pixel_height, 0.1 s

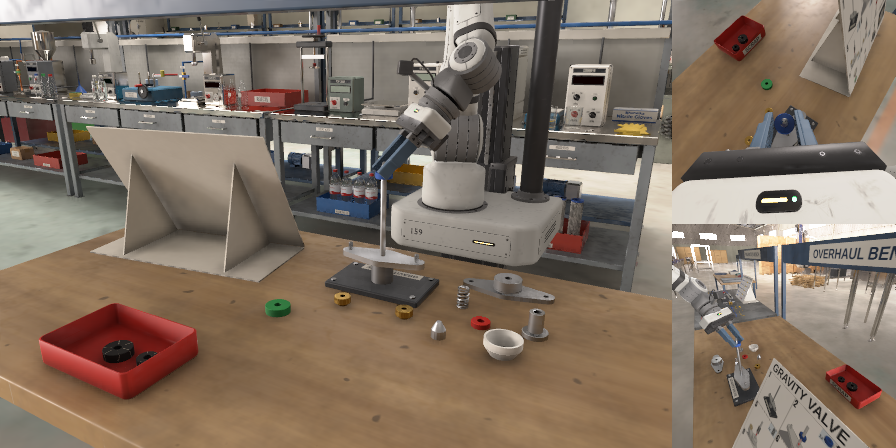R 78 201 909, -67 73 -11, -16 0 99, 29. Base. Camera 420, 0 31 95, 100 1 0

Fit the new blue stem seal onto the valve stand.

R382171213500500500497 B500500500
